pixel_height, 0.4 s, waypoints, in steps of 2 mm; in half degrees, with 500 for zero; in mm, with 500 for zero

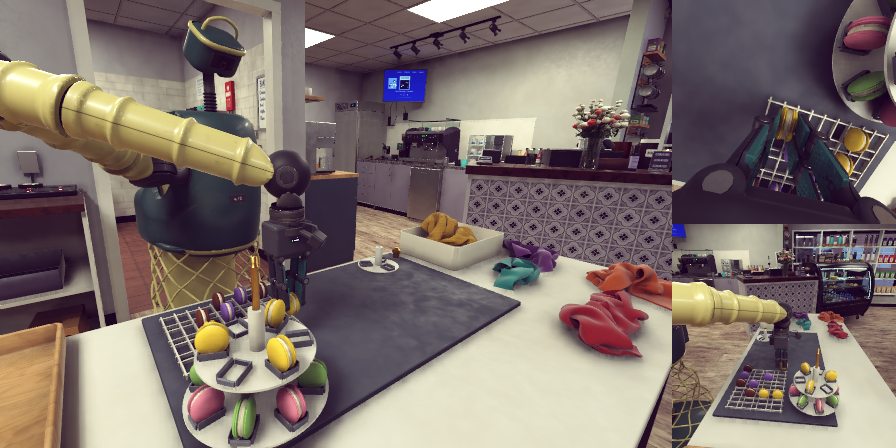R -85 286 571, 0 100 0, -78 0 -62, 21. Camera 1180, 1 24 97, 100 -2 0

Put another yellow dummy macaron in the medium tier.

R249277485500491501479
